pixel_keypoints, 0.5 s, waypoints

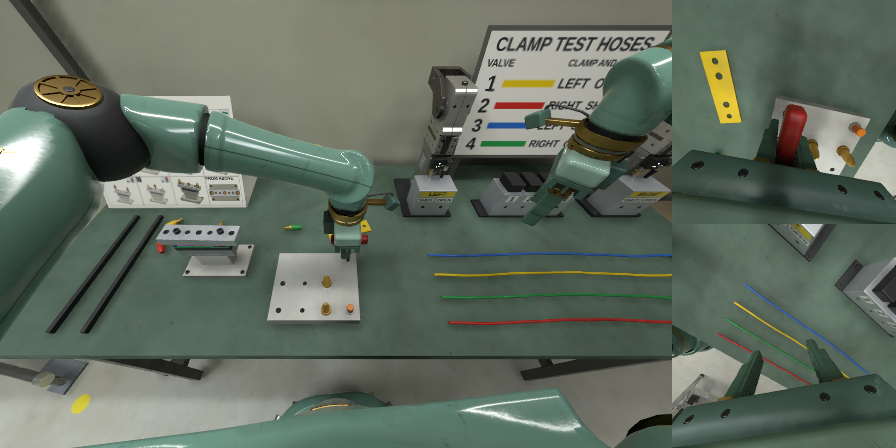R 371 -31 415, 1 64 77, 65 -59 48, 61. L 22 58 510, 0 64 77, -1 77 -63, 16. Base. Camera 501, 0 -64 -77

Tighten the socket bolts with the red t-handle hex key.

R754387501693493501702457501 L510485503509555485508520518 B500500500
